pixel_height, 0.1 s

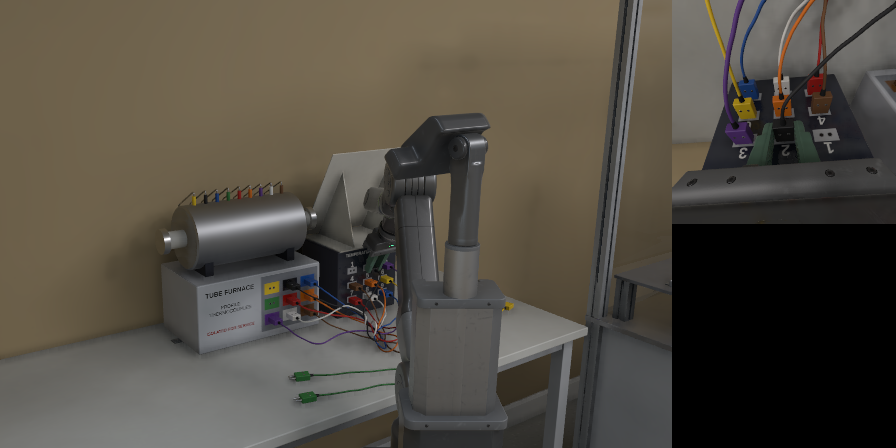R 113 638 1962, -29 86 41, -81 1 -58, 24. Base. Camera 781, 0 25 97, 100 -1 0

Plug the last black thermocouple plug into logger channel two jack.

R373266144500500500515 B500500500
